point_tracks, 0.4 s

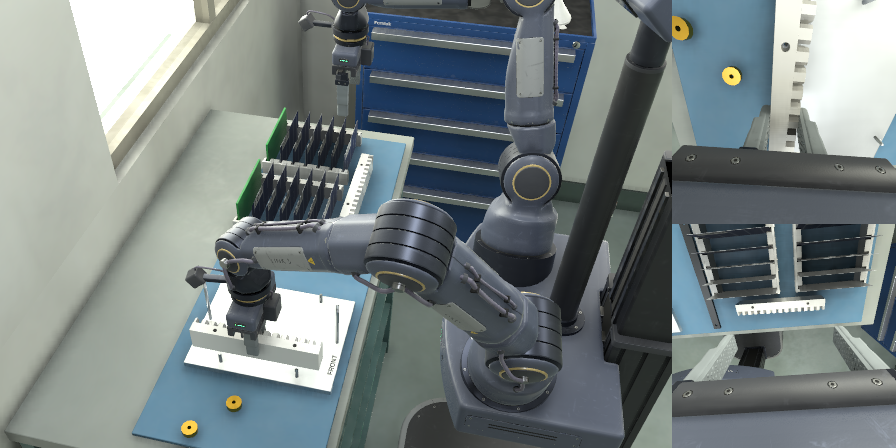R 27 -264 1431, 0 73 68, 22 -66 72, 110. L -135 196 1196, 0 73 68, 23 -66 71, 28. Base. Camera 1058, 0 -73 -68
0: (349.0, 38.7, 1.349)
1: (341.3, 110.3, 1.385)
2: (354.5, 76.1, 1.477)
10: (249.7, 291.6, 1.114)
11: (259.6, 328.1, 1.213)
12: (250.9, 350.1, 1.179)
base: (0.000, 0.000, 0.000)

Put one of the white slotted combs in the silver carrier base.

0: (349.4, 38.6, 1.349)
1: (341.6, 110.2, 1.384)
2: (354.7, 76.0, 1.477)
10: (250.9, 296.2, 1.122)
11: (258.0, 338.4, 1.211)
12: (254.4, 347.6, 1.197)
